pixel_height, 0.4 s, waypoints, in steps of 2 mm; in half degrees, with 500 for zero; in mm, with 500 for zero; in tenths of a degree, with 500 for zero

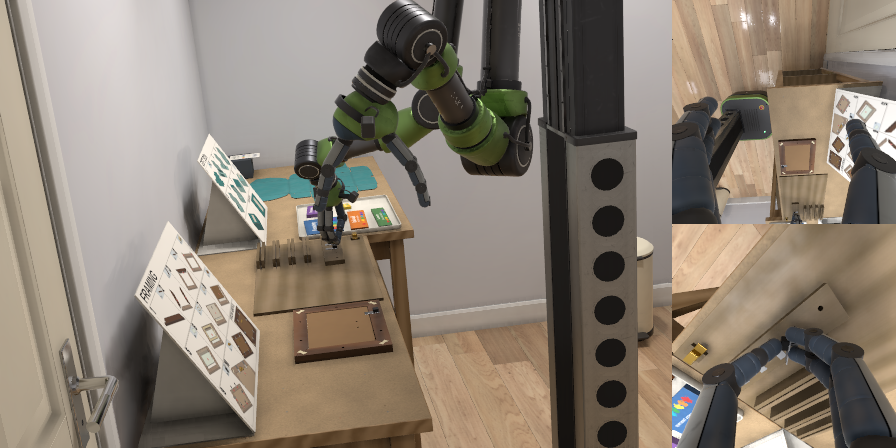R -70 644 2092, 1 100 2, -52 2 -85, 4, tips 0 -11 145, 12 10 146, -12 11 146. L 18 310 1176, -2 100 -2, -100 -2 8, 126, tips 0 75 145, 12 -74 147, -12 -74 147. Base. Camera 1502, -3 28 96, 99 11 0

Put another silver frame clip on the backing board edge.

R330237429500535500496t500505498i500497499m500495498 L371197596 B500500500
